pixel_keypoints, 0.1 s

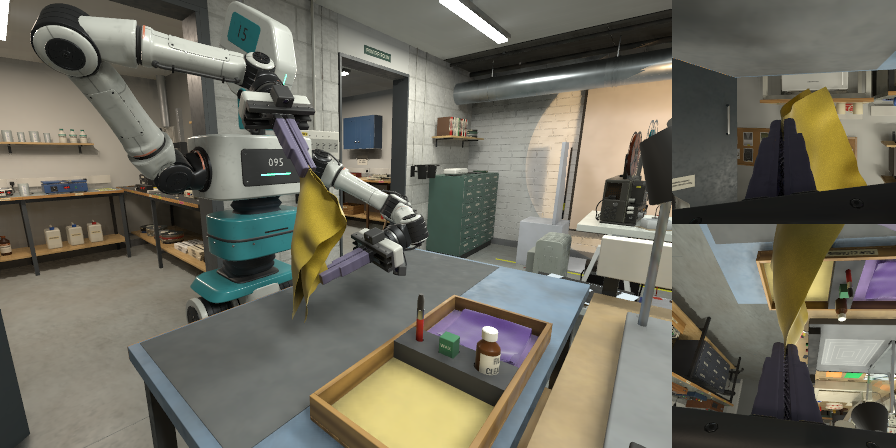R -51 -95 543, 41 81 -42, 83 -14 54, 2. L -25 109 677, -83 37 -42, 54 30 -79, 2. Base. Camera 364, -1 -98 -20

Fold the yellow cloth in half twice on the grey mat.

R446347508459423513473421514 L533533517494576518487568524 B500500500
